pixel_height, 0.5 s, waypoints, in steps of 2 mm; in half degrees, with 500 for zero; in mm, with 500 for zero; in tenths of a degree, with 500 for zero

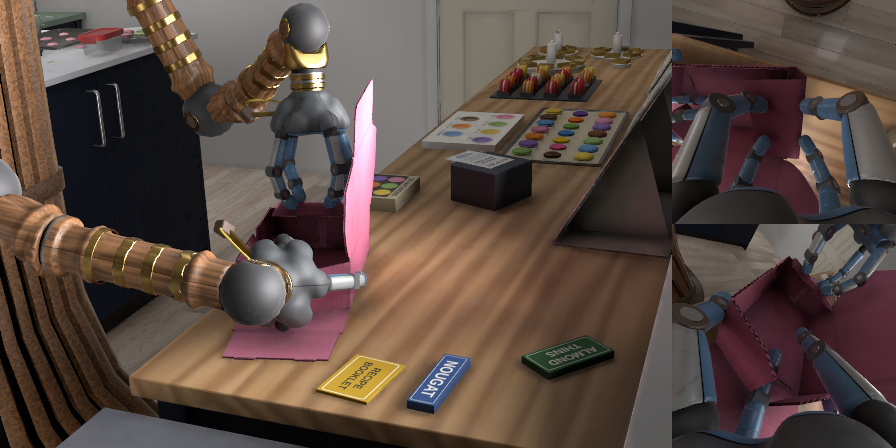R -85 571 1348, 14 33 93, 99 0 -15, 171, tips 0 -99 179, 32 6 190, 0 91 182, -20 1 187. L -62 512 1562, 1 98 -18, -59 15 79, 69, tips 0 44 178, 45 1 179, 0 -45 178, -46 2 179. Base. Camera 1411, -2 34 94, 100 5 0

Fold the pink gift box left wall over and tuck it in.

R297280417505500500484t500500501i500500500m500490501r486501504 L310187457488500499517t500515505i499500500m500500500r502496499 B500500500
